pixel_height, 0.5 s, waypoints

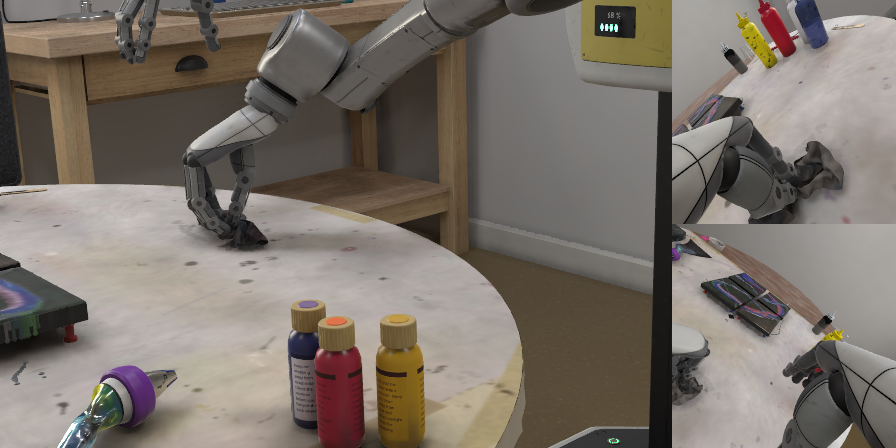R -218 145 1451, 0 100 0, -78 0 -62, 104, tips 9 -10 133, 25 112 135, 7 113 135, -11 113 131. L -153 341 1278, 0 100 0, 99 0 15, 0, tips 17 -43 134, 26 -56 136, 5 -53 136, -11 -52 131. Camera 357, -1 26 96, 100 5 0

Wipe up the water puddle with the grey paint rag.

R176046213500500500500 L213225016500499500501t503473488i495517493m500509495r500500500
